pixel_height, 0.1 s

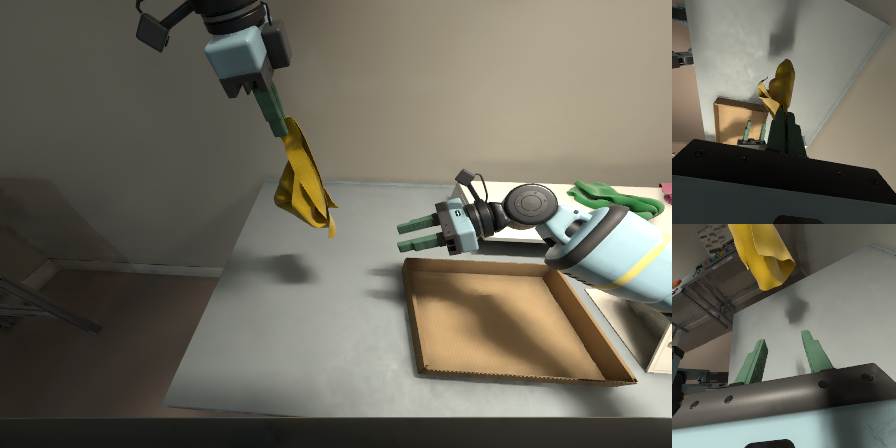R 140 369 322, -88 46 9, 19 17 97, 48. L -83 149 347, 17 97 17, -1 -17 98, 2. Base. Head 0 46. Camera 573, 0 72 70, 100 0 0

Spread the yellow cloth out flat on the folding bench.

R398240192511490510500 L278124424500500500498 B500500500
